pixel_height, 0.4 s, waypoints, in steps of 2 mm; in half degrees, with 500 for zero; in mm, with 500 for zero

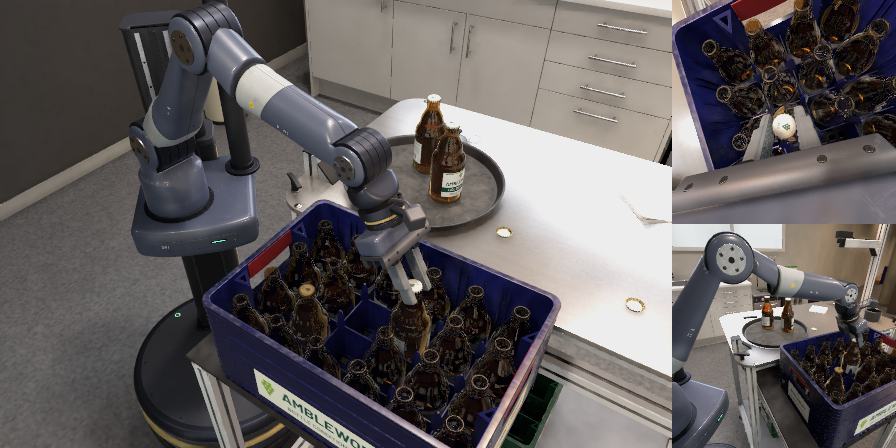R 102 612 571, 36 87 -33, -66 0 -75, 28. Camera 1683, -2 64 77, 100 3 0

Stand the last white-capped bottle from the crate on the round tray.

R422207615500500500472
